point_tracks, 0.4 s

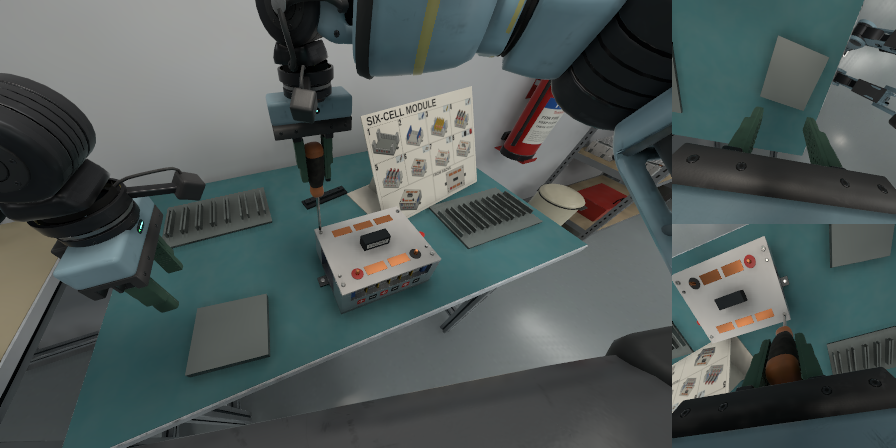R -35 -90 386, 2 70 71, -96 21 -18, 29. L -232 82 312, 0 69 73, 35 68 -64, 52. Base. Head -9 47. Camera 477, 0 -68 -73
0: (307.2, 93.4, 0.301)
1: (328.2, 168.6, 0.391)
2: (300.5, 173.3, 0.382)
10: (103.4, 222.5, 0.225)
11: (164.4, 305.8, 0.288)
12: (171.1, 261.5, 0.335)
base: (0.000, 0.000, 0.000)
head: (-0.151, 0.821)

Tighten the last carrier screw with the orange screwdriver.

0: (307.8, 94.1, 0.301)
1: (317.9, 167.6, 0.394)
2: (313.2, 173.8, 0.381)
10: (104.0, 222.9, 0.225)
11: (164.8, 306.1, 0.289)
12: (171.4, 261.8, 0.335)
